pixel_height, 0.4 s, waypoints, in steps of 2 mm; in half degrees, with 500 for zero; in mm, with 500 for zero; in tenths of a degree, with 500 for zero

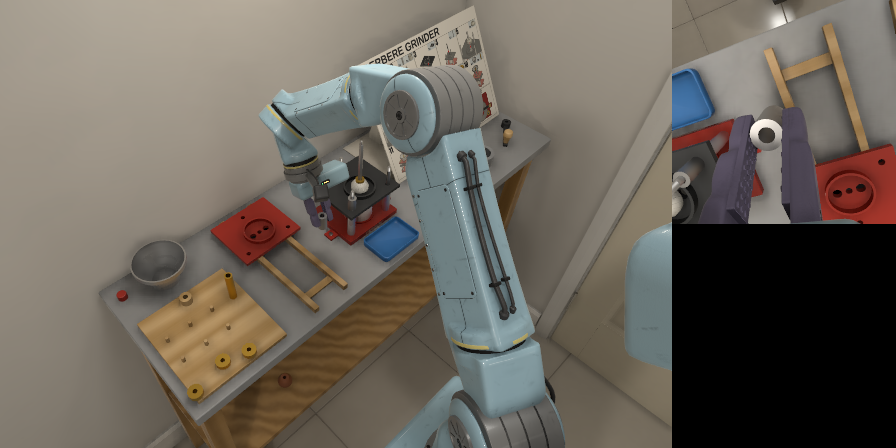R -33 726 667, 24 91 -34, -82 0 -57, 16. Base. Camera 1705, 0 74 67, 100 0 0

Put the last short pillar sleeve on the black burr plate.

R370161505500510500484 B500500500
